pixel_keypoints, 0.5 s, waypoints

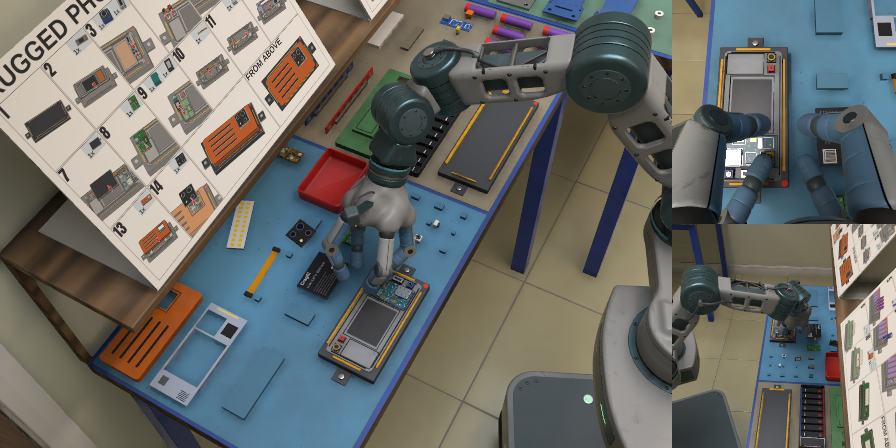R 43 73 1187, -19 87 46, -27 -50 82, 45, tips 0 -32 157, 32 0 157, 0 32 157, -31 0 157. Base. Camera 1061, -8 -58 -81

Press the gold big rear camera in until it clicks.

R542468503533589502520552505t500500500i500500500m500501500r498500501
